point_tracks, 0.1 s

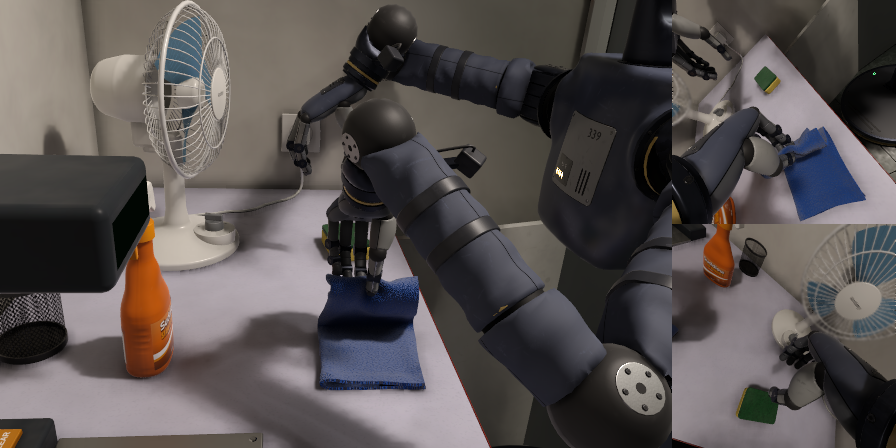R -15 -93 907, 3 92 40, -100 6 -6, 45, tips 15 17 124, 21 77 125, 4 77 125, -13 77 122, -28 79 109. L 43 70 729, -4 96 28, 7 28 -96, 4, tips 15 -33 125, 23 -51 126, 5 -52 125, -13 -47 121, -27 -49 110. Camera 434, 4 -92 -38
0: (322.6, 86.0, 0.859)
1: (345.9, 162.6, 0.909)
2: (304.4, 164.6, 0.905)
3: (0.015, 0.017, 0.124)
4: (0.021, 0.077, 0.125)
5: (0.004, 0.077, 0.125)
6: (-0.013, 0.077, 0.122)
7: (-0.028, 0.079, 0.109)
10: (374.5, 185.5, 0.696)
11: (370.5, 282.2, 0.718)
12: (368.1, 275.2, 0.741)
13: (0.015, -0.033, 0.125)
14: (0.023, -0.051, 0.126)
15: (0.005, -0.052, 0.125)
16: (-0.013, -0.047, 0.121)
17: (-0.027, -0.049, 0.110)

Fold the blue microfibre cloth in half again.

0: (322.0, 84.7, 0.860)
1: (345.2, 161.3, 0.910)
2: (303.6, 163.2, 0.906)
7: (-0.027, 0.079, 0.109)
10: (374.4, 185.0, 0.696)
11: (370.3, 281.2, 0.720)
12: (368.3, 275.3, 0.739)
13: (0.017, -0.053, 0.118)
14: (0.020, -0.039, 0.121)
15: (0.004, -0.047, 0.123)
16: (-0.013, -0.048, 0.122)
